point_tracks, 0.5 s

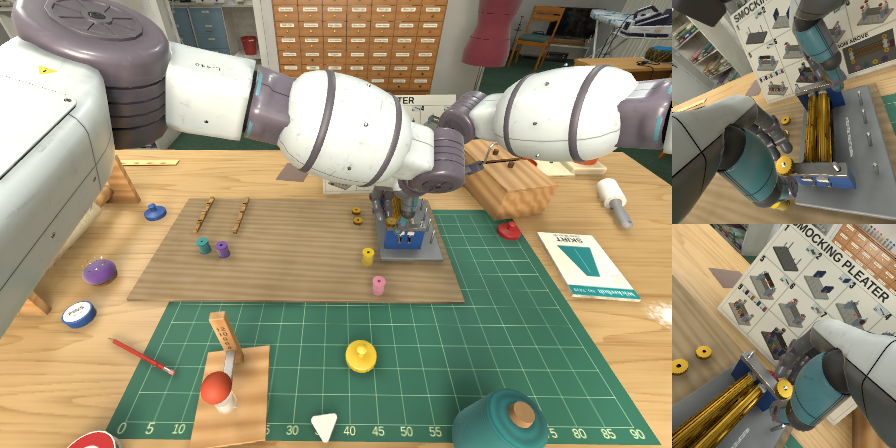R 209 -120 847, 0 75 66, -33 -63 71, 34, tips 21 31 153, 34 85 155, 9 86 154. L 132 -8 721, 0 75 66, 45 59 -67, 34, tips 22 -31 153, 34 -86 155, 9 -85 154. Base. Head 0 41. Camera 585, 0 -75 -66
0: (417.7, 140.3, 0.767)
1: (414.8, 185.4, 0.827)
2: (405.1, 175.2, 0.866)
3: (0.021, 0.031, 0.153)
4: (0.034, 0.085, 0.155)
5: (0.009, 0.086, 0.154)
10: (397.0, 176.6, 0.642)
11: (397.0, 226.3, 0.703)
12: (383.8, 213.0, 0.739)
13: (0.022, -0.031, 0.153)
14: (0.034, -0.086, 0.155)
15: (0.009, -0.085, 0.154)
base: (0.000, 0.000, 0.000)
head: (0.000, 0.722)

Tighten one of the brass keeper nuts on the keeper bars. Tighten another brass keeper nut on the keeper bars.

0: (417.6, 140.4, 0.767)
1: (413.3, 183.9, 0.833)
2: (406.4, 176.6, 0.861)
3: (0.021, 0.039, 0.153)
4: (0.033, 0.075, 0.155)
5: (0.009, 0.078, 0.154)
10: (396.8, 176.4, 0.642)
11: (395.0, 224.3, 0.708)
12: (385.2, 214.5, 0.735)
13: (0.022, -0.036, 0.153)
14: (0.034, -0.076, 0.154)
15: (0.009, -0.077, 0.154)
head: (0.000, 0.724)
